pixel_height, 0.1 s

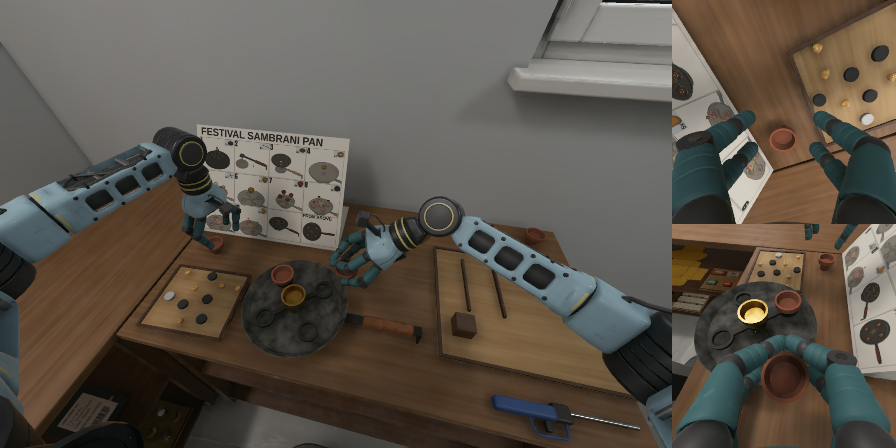R 11 450 329, -76 64 2, 3 0 100, 0, tips 19 -4 130, 19 7 130, -19 30 131, -19 -29 131. L -284 467 438, 0 100 -1, -57 -1 -82, 55, tips 19 36 131, 19 -36 131, -19 -36 131, -19 36 131. Base. Head 12 45. Camera 583, 0 71 71, 100 0 0

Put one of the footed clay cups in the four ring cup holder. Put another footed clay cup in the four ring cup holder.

R325269134500487500500t500509495i500485492m500485497r500516496 L209229104501488501501t500501500i500500500m500499500r500500500 B500500500
